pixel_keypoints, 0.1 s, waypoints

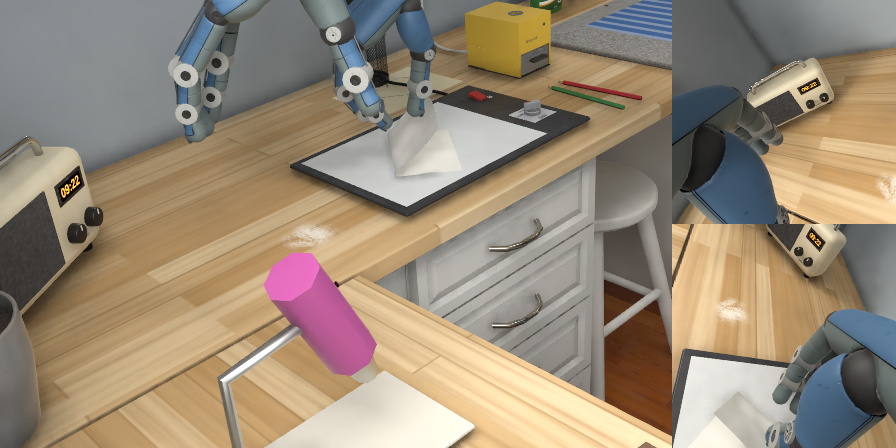R 93 -176 1380, 23 85 48, -94 32 -10, 27, tips 26 48 198, 37 101 200, 7 101 200, -22 102 194. L -55 -133 1011, 12 87 47, 99 -6 -13, 154, tips 27 17 196, 37 -167 198, 7 -168 200, -22 -169 194. Camera 1368, -11 -87 -47

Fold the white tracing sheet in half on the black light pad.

R543216504572323502538336503t500495500i500504500m500505500r500504500 L435161500528311500375329500i500500500m500500500
